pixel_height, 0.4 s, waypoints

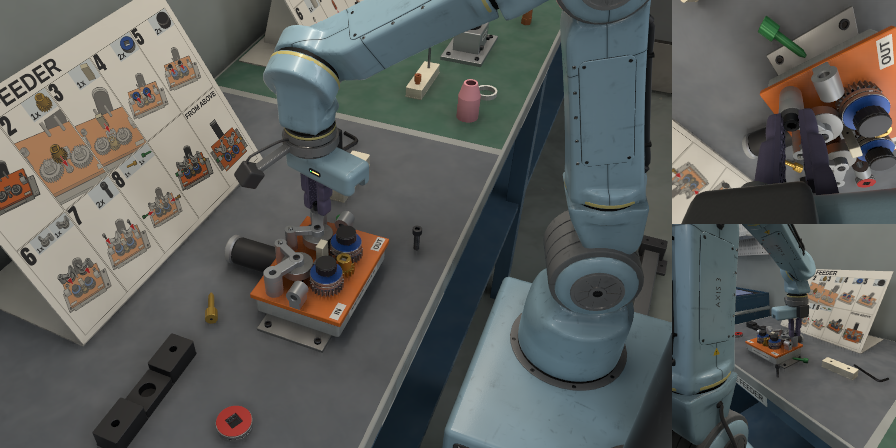R -45 613 746, 0 100 0, 76 0 -65, 12. Camera 698, -2 66 75, 100 3 0

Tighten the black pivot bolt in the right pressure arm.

R316199083500591499488
